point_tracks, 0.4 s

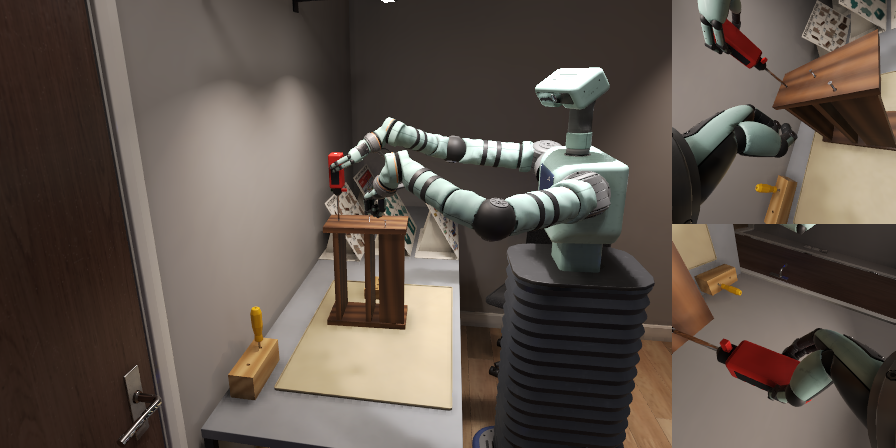R 6 -176 1512, -75 41 52, -44 28 -85, 36, tips 5 15 103, 16 62 105, 3 64 105. L 107 -7 1358, 0 94 34, 62 27 -74, 0, tips 29 -54 86, 17 -35 53, 5 -33 53. Base. Camera 821, -4 -95 -31
0: (367.1, 148.1, 1.450)
1: (340.8, 165.2, 1.536)
2: (333.1, 168.5, 1.489)
3: (0.005, 0.015, 0.103)
4: (0.016, 0.062, 0.105)
5: (0.003, 0.064, 0.105)
10: (374.2, 179.2, 1.317)
11: (375.5, 221.6, 1.350)
12: (370.7, 219.7, 1.365)
13: (0.029, -0.054, 0.086)
14: (0.017, -0.035, 0.053)
15: (0.005, -0.033, 0.053)
base: (0.000, 0.000, 0.000)

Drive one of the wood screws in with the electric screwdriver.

0: (364.8, 152.1, 1.456)
1: (338.6, 169.4, 1.539)
2: (332.7, 172.2, 1.504)
3: (0.020, 0.067, 0.072)
4: (0.017, 0.022, 0.085)
5: (0.004, 0.043, 0.098)
10: (373.0, 179.6, 1.319)
11: (374.5, 221.9, 1.352)
12: (369.7, 220.1, 1.367)
14: (0.017, -0.035, 0.054)
15: (0.005, -0.034, 0.053)
